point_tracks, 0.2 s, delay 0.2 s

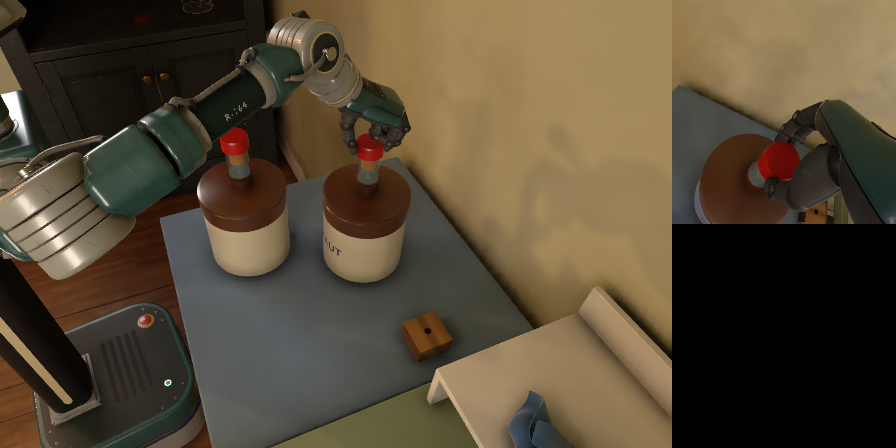R 53 -127 768, -3 60 80, 95 -22 20, 36, tips 14 21 124, 23 72 125, 6 73 125, -10 43 56, -22 42 51. Camera 1491, 1 -69 -72
0: (376.3, 78.7, 0.672)
1: (352.1, 145.8, 0.763)
2: (385.7, 139.0, 0.774)
3: (0.014, 0.021, 0.124)
4: (0.023, 0.072, 0.125)
5: (0.006, 0.073, 0.125)
6: (-0.010, 0.043, 0.056)
7: (-0.022, 0.042, 0.051)

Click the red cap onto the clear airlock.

0: (377.8, 79.1, 0.672)
1: (354.9, 145.5, 0.763)
2: (383.8, 139.8, 0.774)
3: (0.014, 0.024, 0.124)
4: (0.023, 0.071, 0.125)
5: (0.006, 0.072, 0.125)
7: (-0.021, 0.042, 0.051)
